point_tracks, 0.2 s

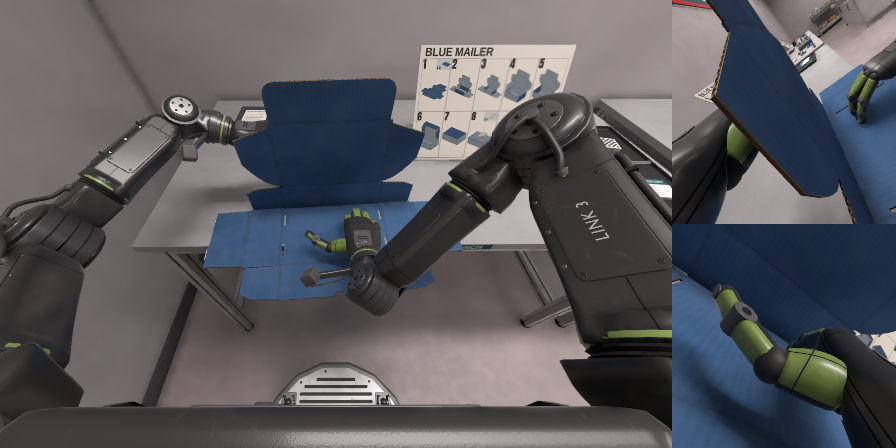R 35 37 600, -3 18 98, -1 -98 18, 30, tips 111 51 52, 21 95 125, 4 96 125, -13 95 122, -28 94 107. L -119 -141 588, 47 50 73, -88 37 31, 30, tips 55 -104 74, 26 -143 97, 5 -153 102, -18 -145 97, -40 -123 85. Base. Head 0 52. Camera 1308, 0 -61 -79
0: (354.8, 230.5, 0.482)
1: (349.4, 248.1, 0.595)
2: (349.0, 228.0, 0.604)
3: (0.111, 0.051, 0.052)
4: (0.021, 0.095, 0.125)
5: (0.004, 0.096, 0.125)
6: (-0.013, 0.095, 0.122)
7: (-0.028, 0.094, 0.107)
10: (249.2, 124.7, 0.500)
11: (277.0, 168.9, 0.595)
12: (293.8, 159.7, 0.580)
13: (0.055, -0.104, 0.074)
14: (0.026, -0.143, 0.097)
15: (0.005, -0.153, 0.102)
16: (-0.018, -0.145, 0.097)
17: (-0.040, -0.123, 0.085)
base: (0.000, 0.000, 0.000)
head: (-0.001, 0.908)

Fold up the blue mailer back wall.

0: (355.1, 230.7, 0.488)
1: (349.7, 249.0, 0.600)
2: (349.2, 229.7, 0.610)
5: (0.004, 0.093, 0.126)
7: (-0.028, 0.095, 0.107)
10: (247.4, 134.1, 0.485)
11: (276.3, 178.0, 0.580)
12: (293.6, 168.7, 0.564)
13: (0.056, -0.104, 0.074)
15: (0.005, -0.154, 0.102)
17: (-0.040, -0.123, 0.084)
